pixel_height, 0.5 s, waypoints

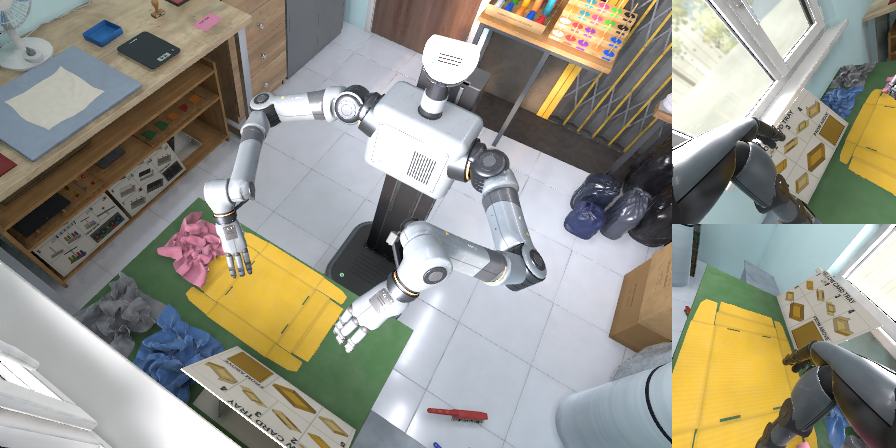R -201 1139 594, -1 100 1, 34 1 -94, 96, tips 17 -13 122, 29 106 123, 6 107 125, -18 107 121. L 126 844 296, 3 100 -1, 84 -2 53, 96, tips 17 13 122, 29 -106 123, 6 -107 125, -18 -107 121. Base. Camera 1274, 7 84 53, 100 -8 0

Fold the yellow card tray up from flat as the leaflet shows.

R240254135t500500500m500500500r500500500 L303300176502563502500t500500500i500500500m500500500 B500500500
